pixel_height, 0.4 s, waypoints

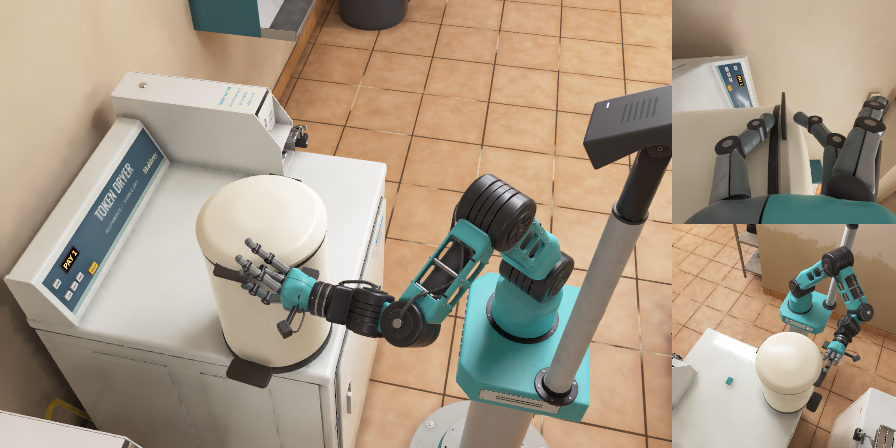R -181 957 739, -94 0 33, 0 -100 0, 19, tips 0 -18 122, 19 82 112, 0 17 123, -19 82 112. Camera 1311, -2 74 67, 100 3 0

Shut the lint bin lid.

R258283354500500500508t500496500i500502498m500504500r500504496
